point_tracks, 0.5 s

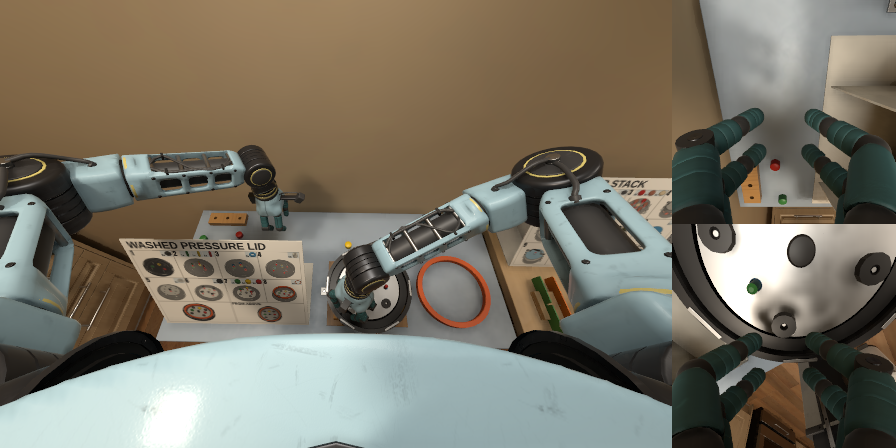R 35 208 579, -8 58 81, 81 51 -29, 36, tips 19 -26 131, 19 26 131, -19 26 131, -19 -26 131. L -171 -12 665, 0 49 87, -3 87 -49, 34, tips 18 25 131, 19 -25 131, -19 -25 131, -19 25 131. Base. Head 0 60. Camera 729, 0 -49 -87
0: (355.8, 287.4, 0.482)
1: (339.7, 296.9, 0.587)
2: (357.6, 310.3, 0.571)
3: (0.019, -0.026, 0.131)
4: (0.019, 0.026, 0.131)
5: (-0.019, 0.026, 0.131)
6: (-0.019, -0.026, 0.131)
10: (267.0, 194.5, 0.561)
11: (276.1, 226.9, 0.652)
12: (278.9, 211.2, 0.679)
13: (0.018, 0.025, 0.131)
14: (0.019, -0.025, 0.131)
15: (-0.019, -0.025, 0.131)
16: (-0.019, 0.025, 0.131)
base: (0.000, 0.000, 0.000)
head: (-0.001, 1.052)

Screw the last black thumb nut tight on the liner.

0: (355.6, 291.5, 0.484)
1: (341.2, 305.3, 0.584)
2: (362.7, 306.6, 0.582)
6: (-0.019, -0.025, 0.131)
10: (267.0, 194.6, 0.561)
11: (276.1, 226.9, 0.652)
12: (278.9, 211.3, 0.679)
13: (0.018, 0.026, 0.131)
15: (-0.019, -0.024, 0.131)
